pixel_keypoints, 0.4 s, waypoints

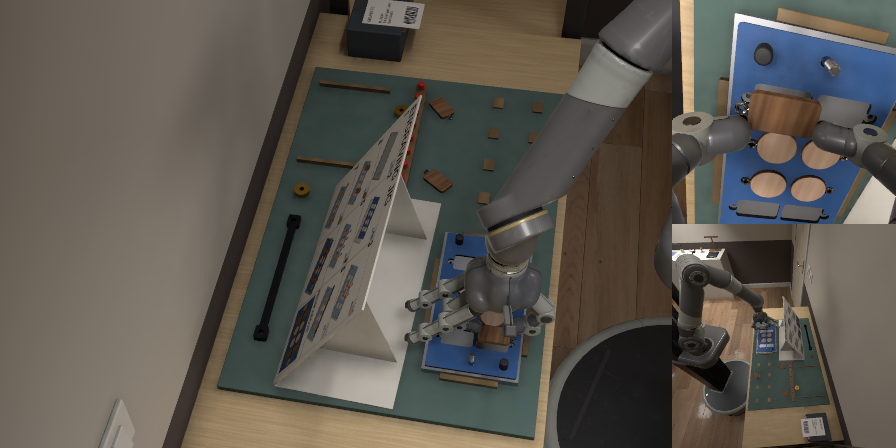R 246 164 1669, 1 61 79, -100 -3 4, 42, tips 0 -35 159, 30 126 155, 0 30 160, -30 126 155. Base. Camera 1487, -4 -62 -78

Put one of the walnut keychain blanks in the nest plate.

R663598515670662515640660514t500514494i500500501m500479490r500500500 B500500500
